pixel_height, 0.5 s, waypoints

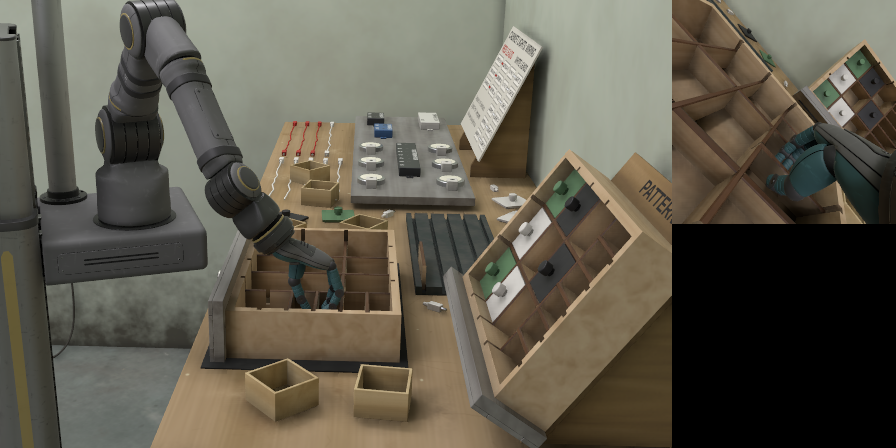R -23 545 1230, 7 100 -3, 100 -7 -4, 15, tips 12 25 104, 18 52 105, 4 53 105. Base. Camera 593, 0 32 95, 100 -1 0

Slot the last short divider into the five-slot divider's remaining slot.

R316287077500500499502t500499500i500501500m500501500
